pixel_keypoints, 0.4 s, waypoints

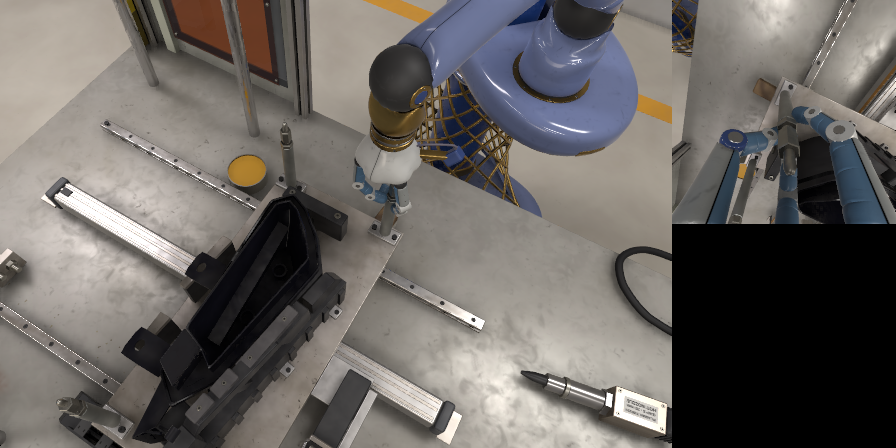R 73 -45 794, -1 48 88, -58 71 -40, 10, tips 0 -5 142, 28 2 149, 4 5 138. Camera 1669, 2 -47 -88

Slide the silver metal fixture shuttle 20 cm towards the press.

R541377510540434511528457508t500513492i453487472m510488490
